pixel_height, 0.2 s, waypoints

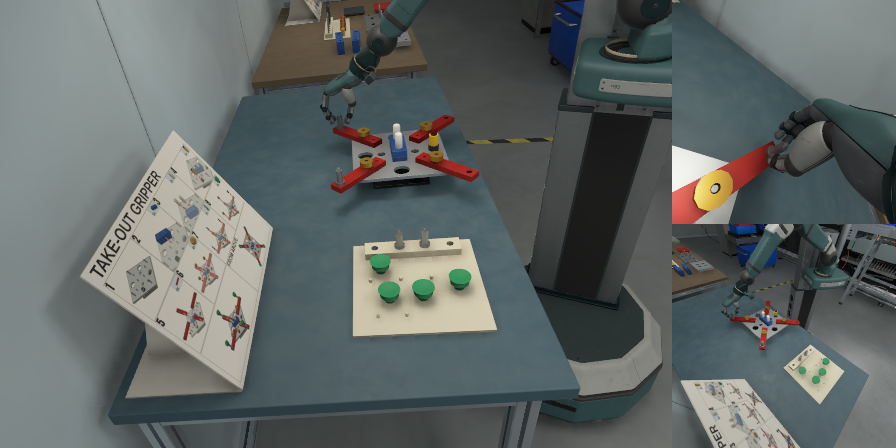R -49 542 1207, -5 100 2, -96 -5 29, 24, tips 15 27 124, 24 67 125, 6 67 125. Base. Camera 642, -7 59 80, 99 11 0

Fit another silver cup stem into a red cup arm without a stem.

R339112125500500500516t500492500i500508500m500508500 B500500500
